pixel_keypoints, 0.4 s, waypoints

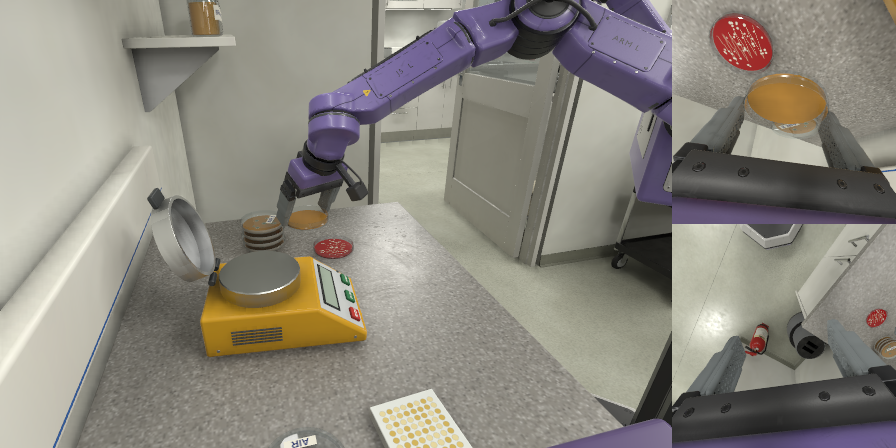R 354 -424 842, 1 90 44, -52 38 -77, 94. L -61 -26 770, -28 63 72, -79 28 -55, 85. Camera 422, -1 -90 -44

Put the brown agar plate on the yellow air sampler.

R677117500 L455415285409520278454486315
